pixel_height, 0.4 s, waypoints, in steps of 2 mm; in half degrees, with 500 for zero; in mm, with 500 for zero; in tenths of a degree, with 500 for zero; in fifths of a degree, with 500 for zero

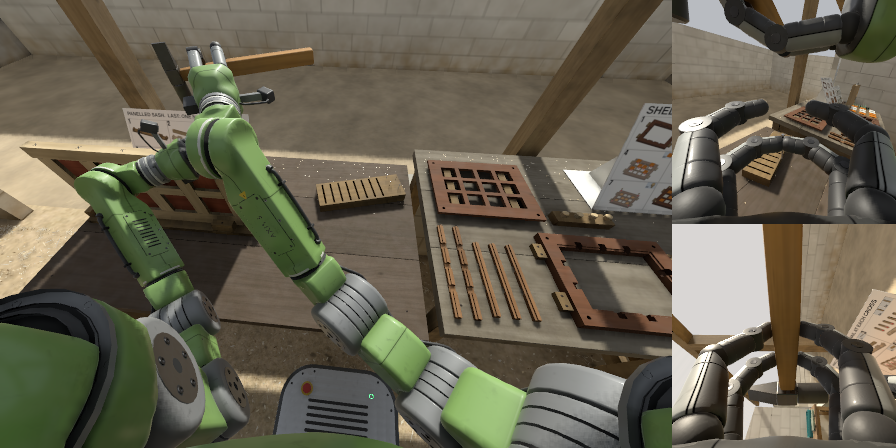R -234 185 513, -33 -5 94, -1 100 5, 19, tips 18 -15 146, 18 20 146, -18 18 146, -18 -13 145. L -226 306 459, 88 -10 47, 46 -12 -88, 35, tips 18 28 141, 18 -23 139, -18 -6 130, -18 5 130. Base. Head 6 53. Camera 1395, 0 80 60, 100 0 0

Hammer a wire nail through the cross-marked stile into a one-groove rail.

R213068605500500501485t500532482i500455473m500455470r500539474 L202136542507498515501t500500500i500500500m500501499r500498499 B500500500
